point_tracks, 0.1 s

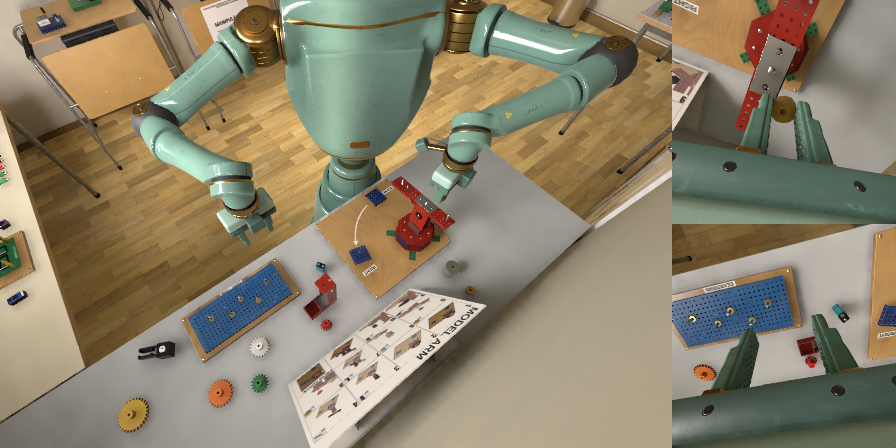R -188 22 774, 2 49 87, 80 -53 28, 53. L 266 -75 808, 1 49 87, 68 -64 35, 22. Base. Camera 913, -1 -49 -87
0: (243.4, 205.1, 0.669)
1: (243.3, 240.3, 0.763)
2: (269.7, 223.8, 0.784)
10: (455.9, 161.6, 0.704)
11: (445.6, 188.1, 0.816)
12: (436.2, 198.4, 0.801)
base: (0.000, 0.000, 0.000)

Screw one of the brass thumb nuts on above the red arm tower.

0: (243.5, 205.1, 0.669)
1: (243.4, 240.4, 0.763)
2: (269.7, 223.9, 0.784)
10: (447.1, 160.0, 0.698)
11: (435.2, 189.1, 0.807)
12: (431.0, 194.4, 0.799)
